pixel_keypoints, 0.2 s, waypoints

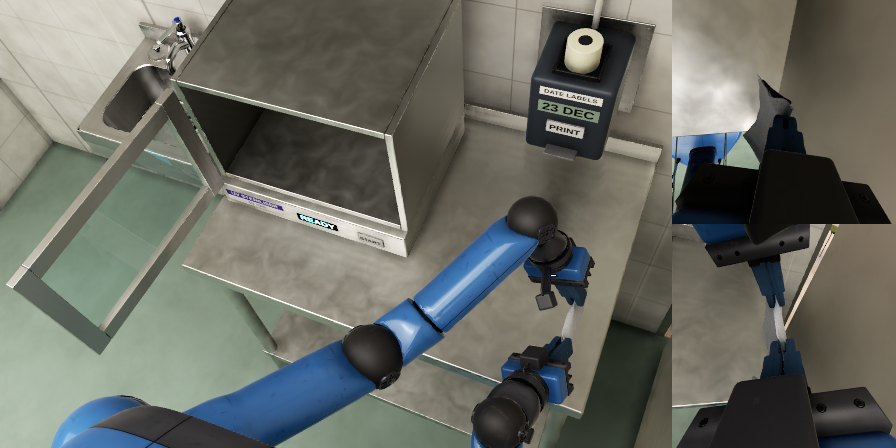R 372 204 1152, 62 -36 70, 76 4 -65, 7. L 413 123 1200, 52 57 63, 75 4 -65, 4. Camera 1325, -17 -51 -84

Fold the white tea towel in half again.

R689746521715689516727692519 L711558520743614515728612518
